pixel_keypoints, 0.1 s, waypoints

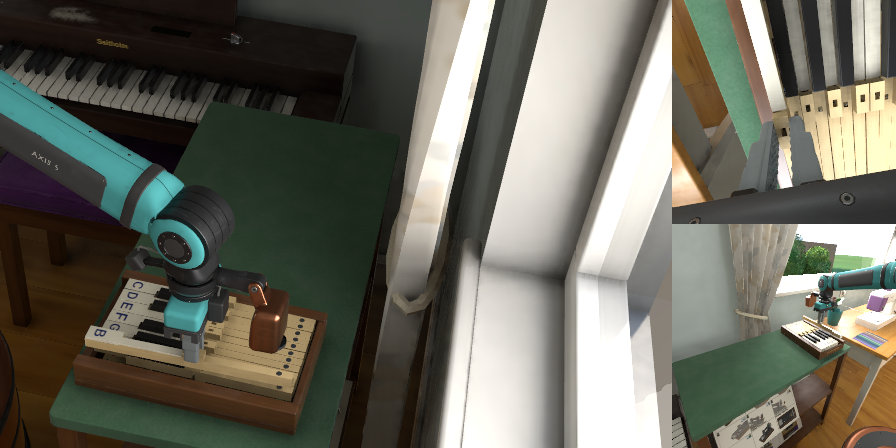R -198 173 1362, -9 76 65, 19 -63 76, 12. Camera 1137, 9 -76 -65

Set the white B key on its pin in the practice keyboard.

R357596500356695503360680497
